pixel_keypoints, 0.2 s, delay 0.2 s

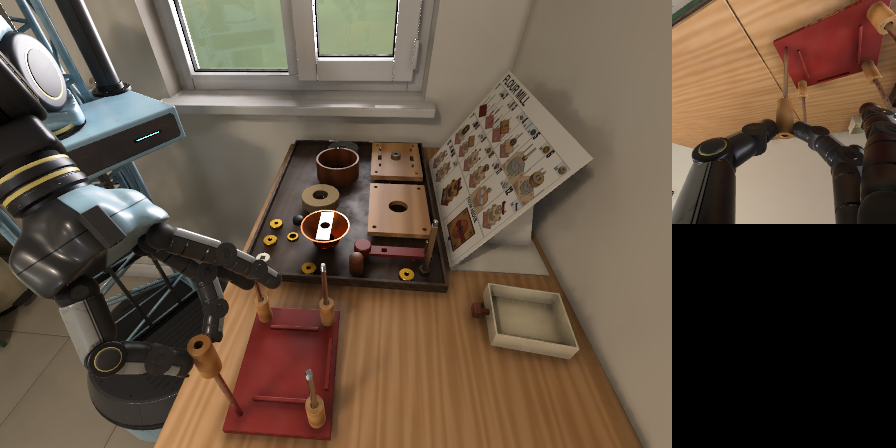R -150 120 332, 52 80 31, 51 -58 63, 17, tips 0 -20 176, 30 98 176, 0 20 178, -30 98 176. Camera 1364, -3 -75 -66

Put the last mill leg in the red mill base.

R274546514348690527366665498t500511496i500500500m500482493
